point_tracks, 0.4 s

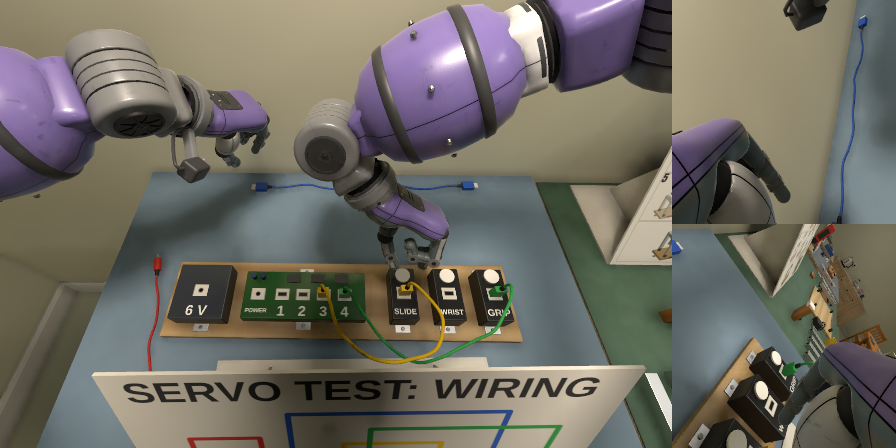R 107 56 448, 4 80 60, 100 -1 -6, 14, tips 15 27 124, 15 67 125, 6 43 74, -10 40 66. L -145 -113 489, -20 31 93, -70 61 -36, 13, tips 15 -27 125, 15 -66 126, 6 -44 74, -10 -40 66. Base. Head 0 59. Camera 1340, 0 -52 -86
0: (417.7, 190.3, 0.376)
1: (396.5, 260.9, 0.449)
2: (419.6, 260.8, 0.447)
3: (0.015, 0.027, 0.124)
4: (0.015, 0.067, 0.125)
5: (0.006, 0.043, 0.074)
6: (-0.010, 0.040, 0.066)
10: (238.1, 101.6, 0.378)
11: (236.5, 158.1, 0.483)
12: (253.0, 147.3, 0.495)
13: (0.015, -0.027, 0.125)
14: (0.015, -0.066, 0.126)
15: (0.006, -0.044, 0.074)
16: (-0.010, -0.040, 0.066)
base: (0.000, 0.000, 0.000)
head: (0.001, 1.028)

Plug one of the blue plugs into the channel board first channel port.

0: (417.8, 190.3, 0.376)
1: (396.4, 260.9, 0.449)
2: (419.7, 260.8, 0.447)
3: (0.015, 0.026, 0.124)
6: (-0.010, 0.040, 0.067)
10: (267.9, 151.6, 0.461)
11: (247.7, 174.6, 0.564)
12: (261.7, 165.4, 0.576)
